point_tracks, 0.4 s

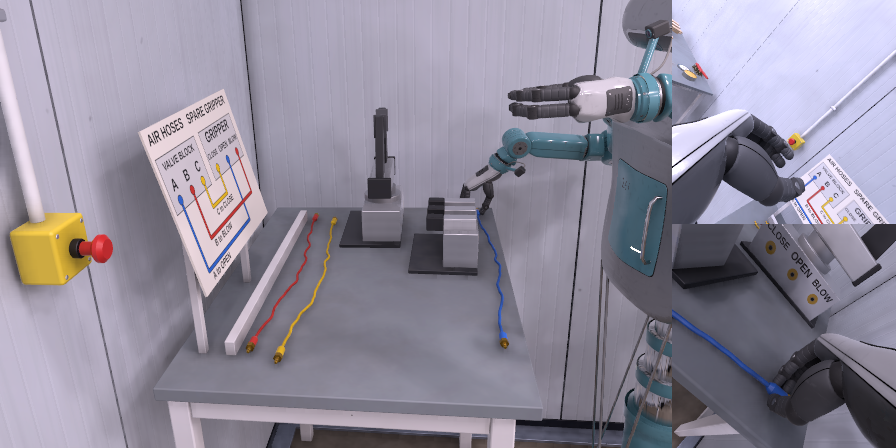R 409 -38 1775, 10 90 43, -99 3 16, 11, tips 16 36 123, 21 61 124, 4 63 125. L 263 -178 858, -80 -12 59, 59 -36 72, 26, tips 15 -26 124, 21 -67 125, 4 -67 125. Base. Camera 1520, -5 -93 -36
0: (476.8, 171.1, 1.723)
1: (482.1, 209.8, 1.773)
2: (471.2, 210.1, 1.778)
3: (0.016, 0.036, 0.123)
4: (0.021, 0.061, 0.124)
5: (0.004, 0.063, 0.125)
10: (615.1, 95.6, 0.787)
11: (529.3, 92.2, 0.874)
12: (517.1, 99.0, 0.841)
13: (0.015, -0.026, 0.124)
14: (0.021, -0.067, 0.125)
15: (0.004, -0.067, 0.125)
base: (0.000, 0.000, 0.000)

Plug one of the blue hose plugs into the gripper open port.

0: (476.7, 171.5, 1.724)
1: (480.2, 210.1, 1.774)
2: (473.1, 210.4, 1.777)
3: (0.017, 0.046, 0.120)
4: (0.020, 0.054, 0.122)
5: (0.004, 0.060, 0.123)
10: (614.8, 95.6, 0.787)
11: (529.1, 92.2, 0.875)
12: (517.0, 99.0, 0.841)
13: (0.015, -0.027, 0.124)
14: (0.021, -0.067, 0.126)
